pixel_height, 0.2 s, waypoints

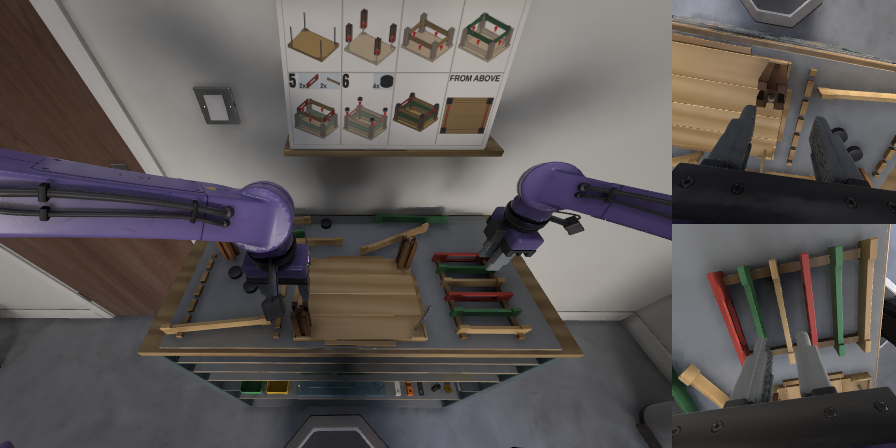R 354 460 326, 0 100 0, -1 0 -100, 26. L -90 420 222, 1 100 3, -100 1 2, 56. Base. Camera 592, 0 72 69, 100 0 0

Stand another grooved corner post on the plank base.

R489258132 L272280176505503500504 B500500500
